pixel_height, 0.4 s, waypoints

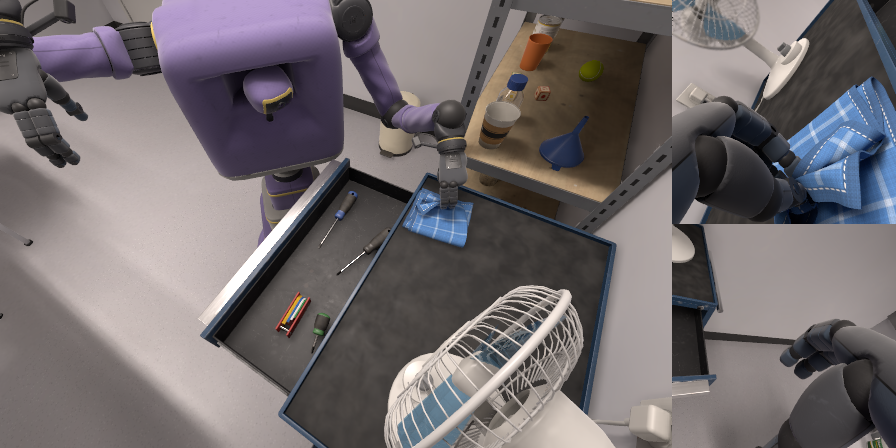R -422 295 380, 0 100 0, 22 0 -97, 83, tips 17 -11 104, 26 92 107, 7 92 107. L 236 620 471, 16 94 -31, 12 30 95, 0, tips 17 -32 106, 26 -46 108, 7 -46 108. Camera 772, -5 83 56, 100 6 0

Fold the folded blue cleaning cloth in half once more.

R071133477 L445202137500500500501t502483494i500512494m500508496
